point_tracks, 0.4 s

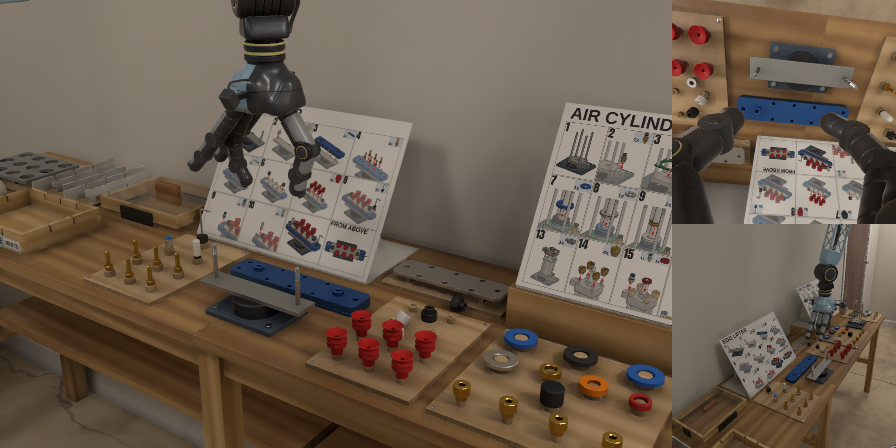R -101 -71 1171, 1 93 36, -85 -19 50, 73, tips 0 -51 176, 30 122 159, 0 46 178, -30 122 159. Base. Camera 1381, -1 -93 -36
0: (265.7, 98.2, 1.128)
1: (293.8, 181.2, 1.148)
2: (244.6, 171.6, 1.194)
3: (0.000, -0.051, 0.176)
4: (0.030, 0.122, 0.159)
5: (0.000, 0.046, 0.178)
6: (-0.030, 0.122, 0.159)
base: (0.000, 0.000, 0.000)

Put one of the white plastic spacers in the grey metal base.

0: (315.9, 111.8, 1.110)
1: (340.7, 195.2, 1.133)
2: (294.5, 185.9, 1.175)
3: (0.000, -0.044, 0.176)
4: (0.030, 0.125, 0.157)
5: (0.000, 0.042, 0.178)
6: (-0.030, 0.125, 0.157)
base: (0.000, 0.000, 0.001)
